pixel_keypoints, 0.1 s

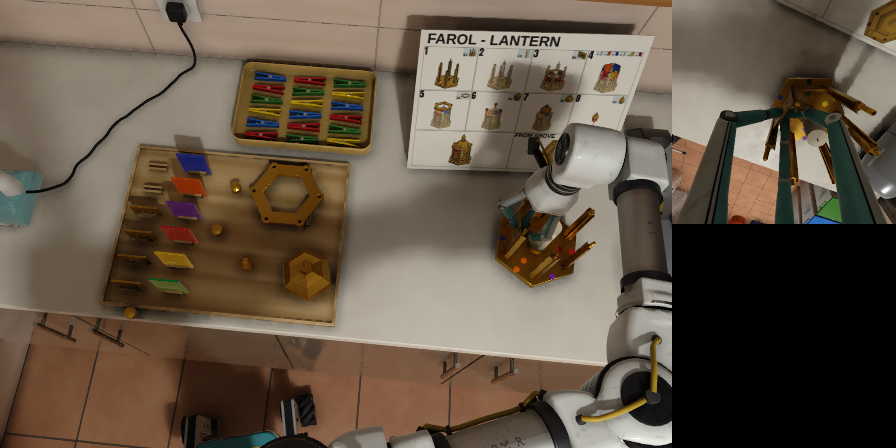R 347 2 1115, -3 35 94, 98 20 -4, 0, tips 0 -7 199, 4 4 199, -5 4 198. Base. Camera 2041, 0 -36 -93

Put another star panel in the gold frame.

R702468515672501513686507513t501515494i485489492m514491493 B500500500
